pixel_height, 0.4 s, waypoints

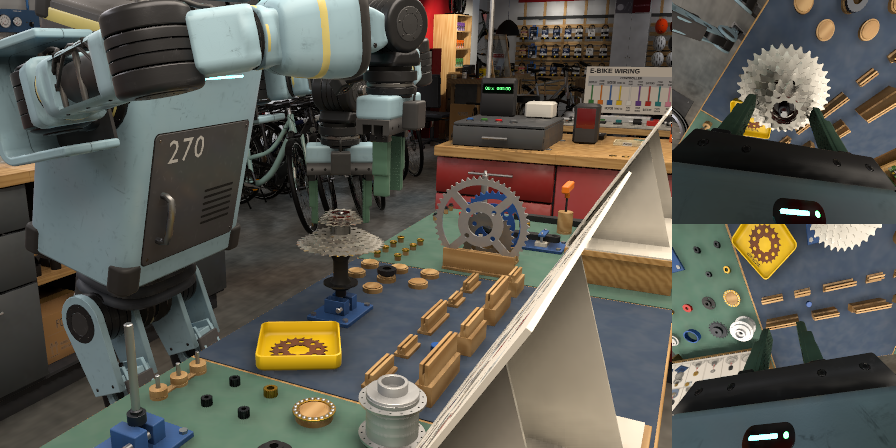R 71 179 878, 0 100 0, 46 0 89, 35. L 7 272 1073, 0 100 0, 100 0 1, 75. Camera 451, 0 26 97, 100 0 0

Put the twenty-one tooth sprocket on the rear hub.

R387183272500500500510 L339216177500500500490
